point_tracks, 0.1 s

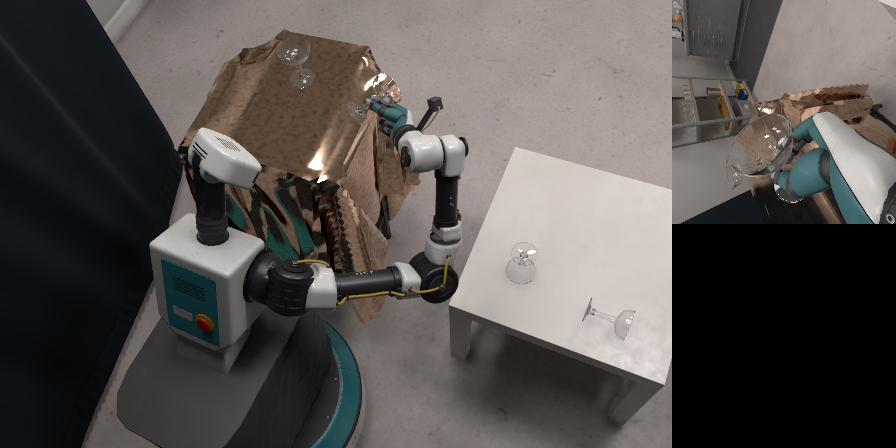R 84 -278 1490, -77 -53 36, 51 -18 84, 9, tips 15 33 124, 24 56 125, 6 58 125, -10 43 56, -22 42 51. Camera 2112, -16 -48 -86
0: (414.3, 126.5, 1.448)
1: (368.7, 101.9, 1.478)
2: (374.6, 101.5, 1.503)
3: (0.015, 0.033, 0.124)
4: (0.024, 0.056, 0.125)
5: (0.006, 0.058, 0.125)
6: (-0.010, 0.043, 0.056)
7: (-0.022, 0.042, 0.051)

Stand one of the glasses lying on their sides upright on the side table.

0: (397.9, 115.2, 1.441)
1: (350.2, 99.4, 1.482)
2: (354.8, 97.4, 1.497)
3: (0.017, 0.049, 0.119)
4: (0.022, 0.047, 0.122)
5: (0.006, 0.051, 0.121)
6: (-0.011, 0.043, 0.056)
